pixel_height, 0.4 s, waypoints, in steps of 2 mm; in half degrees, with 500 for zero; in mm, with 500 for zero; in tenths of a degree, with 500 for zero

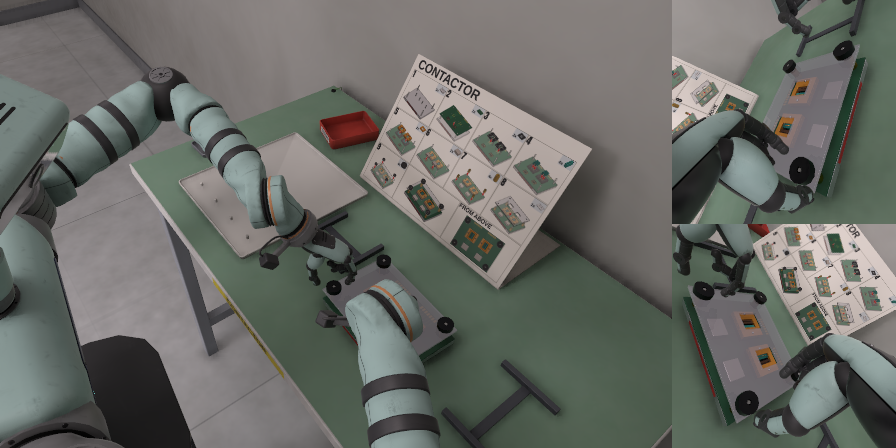R 89 675 439, 0 100 0, 48 0 88, 27, tips 13 12 104, 12 66 105, 5 37 62. L -7 714 581, 0 100 0, -100 0 -2, 27, tips 12 -12 104, 13 -66 105, 5 -37 63. Base. Camera 1647, 0 70 71, 100 0 0

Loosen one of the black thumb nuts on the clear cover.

R392355459500500500501t500500500i501500500m501500500 L332285458501501500501t500500500i500499500m500500499 B500500500
